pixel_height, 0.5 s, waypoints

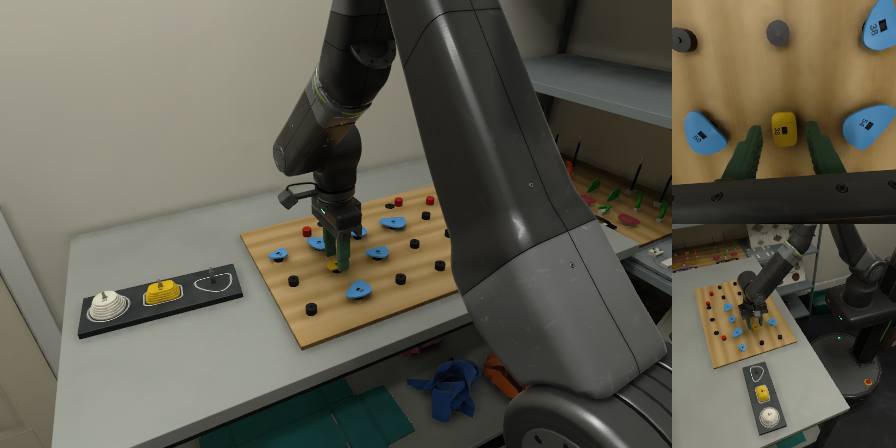R -7 477 663, 0 100 0, -46 0 89, 42. Base. Camera 519, -1 52 85, 100 2 0

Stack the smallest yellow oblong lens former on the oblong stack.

R336259034500500500500 B500500500
